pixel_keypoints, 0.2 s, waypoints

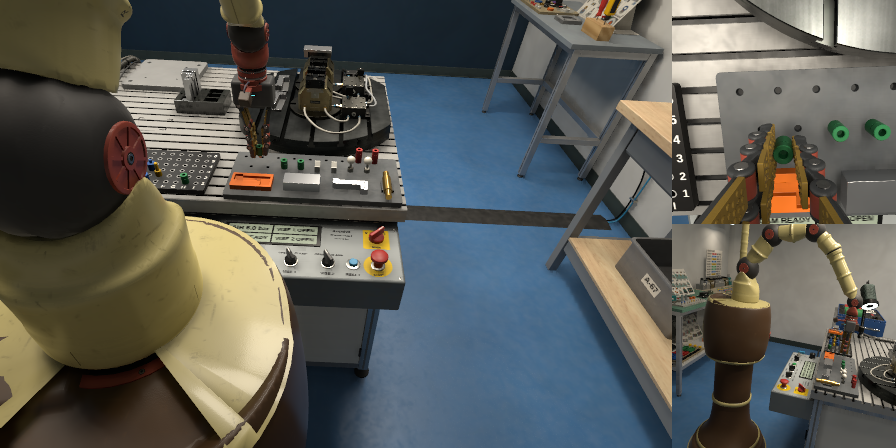R -195 -196 987, -5 73 68, 100 5 2, 16. Base. Camera 1505, 4 -74 -67

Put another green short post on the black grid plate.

R379318489383385490391386489 B500500500
